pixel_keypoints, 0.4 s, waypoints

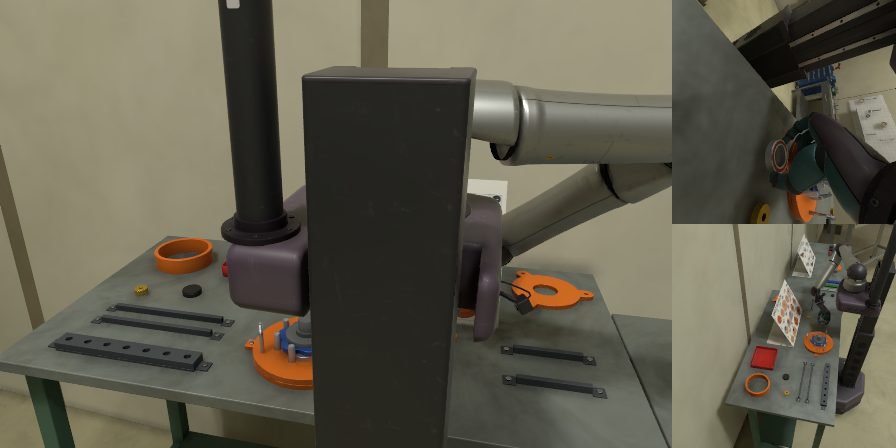R 131 228 919, -43 74 52, -53 26 -81, 30, tips 12 15 124, 15 76 125, 6 45 62, -10 43 56, -22 41 51. Base. Camera 586, -1 -93 -36

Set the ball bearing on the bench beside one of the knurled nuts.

R609644511576703502568717515t501514498i501488498m500500500r500500500l500500500 B500500500
